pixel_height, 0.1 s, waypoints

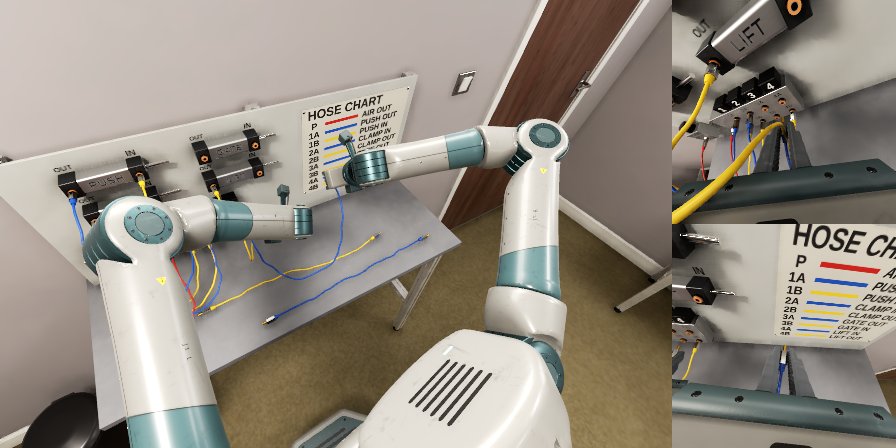R 27 600 691, -29 71 64, 91 -1 42, 14. L -213 707 581, -62 65 44, 77 40 49, 14. Base. Camera 868, 5 75 65, 100 -6 0

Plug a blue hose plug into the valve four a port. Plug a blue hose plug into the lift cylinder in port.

R324179275499489501486 L242227142500503500486 B500500500
